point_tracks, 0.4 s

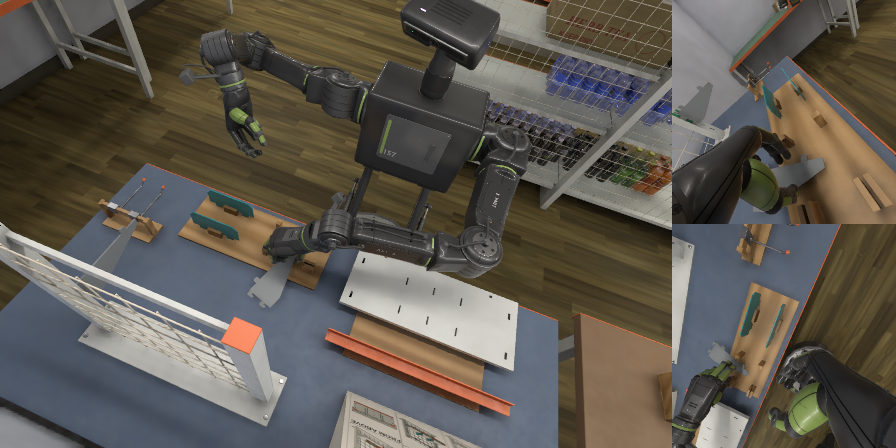R -187 -186 844, 64 77 6, -49 35 80, 33, tips 15 22 124, 24 71 126, 7 71 126, -10 40 66, -21 40 60. L -121 78 874, -13 58 81, 95 30 -7, 35, tips 15 -22 124, 24 -71 125, 6 -72 125, -10 -41 66, -21 -39 59. Base. Camera 1632, 11 -55 -83
0: (224.5, 106.6, 0.837)
1: (260.9, 139.8, 0.823)
2: (253.9, 151.4, 0.865)
3: (0.015, 0.022, 0.124)
4: (0.024, 0.071, 0.126)
5: (0.007, 0.071, 0.126)
6: (-0.010, 0.040, 0.066)
7: (-0.021, 0.040, 0.060)
10: (287.5, 227.1, 0.777)
11: (297.1, 257.7, 0.872)
12: (276.2, 250.9, 0.876)
13: (0.015, -0.022, 0.124)
14: (0.024, -0.071, 0.125)
15: (0.006, -0.072, 0.125)
16: (-0.010, -0.041, 0.066)
17: (-0.021, -0.039, 0.059)
base: (0.000, 0.000, 0.000)

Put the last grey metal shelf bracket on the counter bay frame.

0: (224.5, 106.6, 0.837)
1: (260.8, 139.8, 0.823)
2: (253.8, 151.5, 0.866)
3: (0.015, 0.023, 0.124)
10: (285.8, 229.1, 0.772)
11: (294.7, 259.1, 0.868)
12: (275.9, 253.4, 0.871)
13: (0.015, -0.027, 0.124)
14: (0.024, -0.067, 0.125)
15: (0.006, -0.068, 0.125)
16: (-0.010, -0.041, 0.065)
17: (-0.021, -0.039, 0.060)
